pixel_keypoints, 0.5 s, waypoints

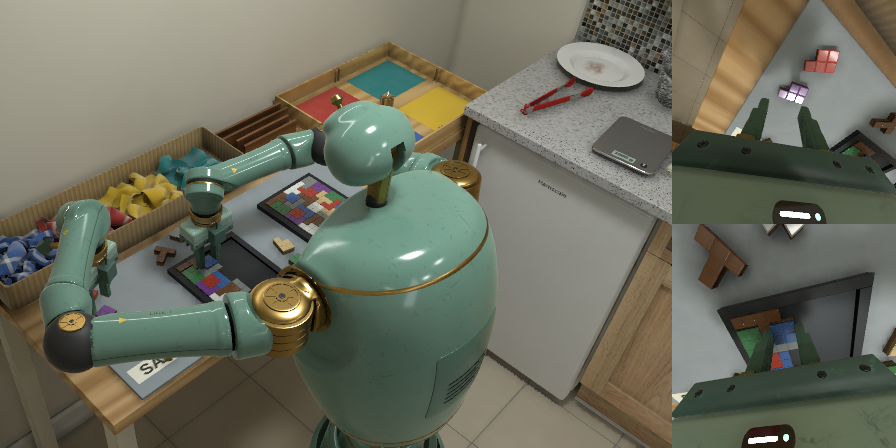R -286 77 1642, -9 74 66, 67 -45 59, 31. L -474 151 1466, -9 74 66, 32 -61 72, 42. Base. Camera 1215, 9 -74 -67

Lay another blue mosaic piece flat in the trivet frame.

R370491500360561497384540503 L255547500 B500500500
